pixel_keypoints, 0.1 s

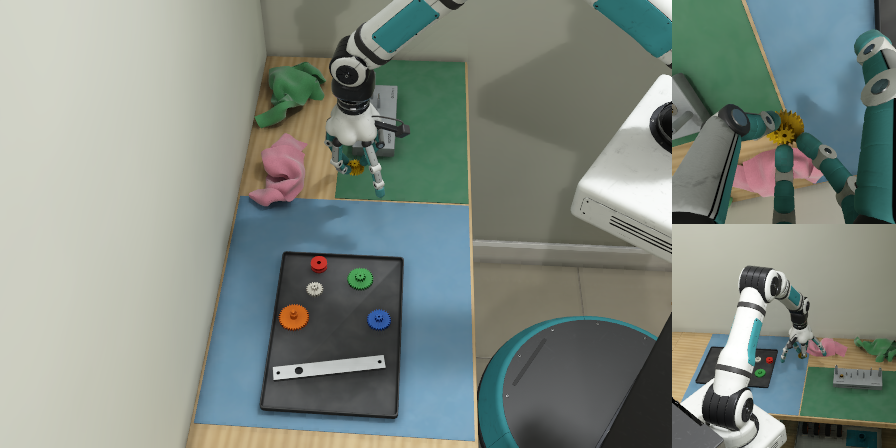R 36 -124 1617, 3 63 77, -97 19 -12, 23, tips 0 -19 147, 90 -29 145, 12 17 147, -11 16 147, -89 -29 145. Camera 1307, -3 -63 -78

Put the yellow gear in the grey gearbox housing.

R519318517526383515513386517t500512494i500500500m494491495r505493495l500500500
